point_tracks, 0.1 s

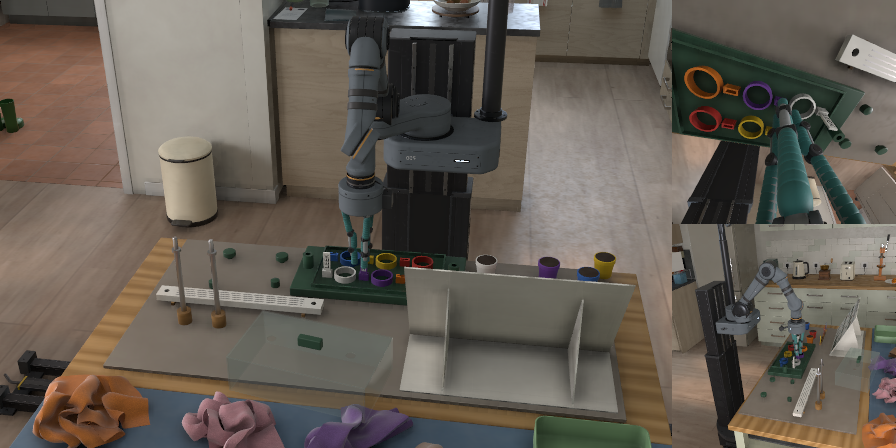R 60 83 2033, 2 88 48, -65 38 -66, 18. Base. Camera 1141, -2 -88 -48
0: (360.2, 213.0, 1.975)
1: (365.8, 255.1, 2.045)
2: (355.5, 261.7, 2.020)
base: (0.000, 0.000, 0.000)

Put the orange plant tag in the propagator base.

0: (364.5, 202.1, 1.958)
1: (370.8, 244.4, 2.030)
2: (358.8, 251.9, 2.001)
